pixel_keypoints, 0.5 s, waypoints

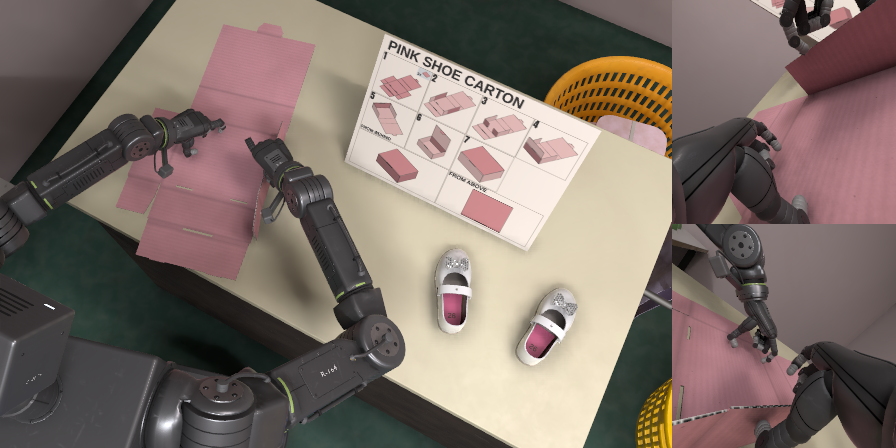R -152 -124 1344, -24 0 97, -53 -84 -13, 40, tips 17 2 98, 13 74 97, 5 36 62, -8 34 55, -18 33 50. L -273 -177 1426, 18 22 96, -78 63 1, 38, tips 14 -4 95, 13 -74 97, 5 -37 62, -8 -34 56, -18 -33 50. Base. Camera 1281, 0 -36 -93

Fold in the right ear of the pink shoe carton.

R437491478429505479412473474t496502498i500500500r500500501l500500501 L350350506362394506385366505t504504502i500500500m500500501r500500500l500500501 B500500500
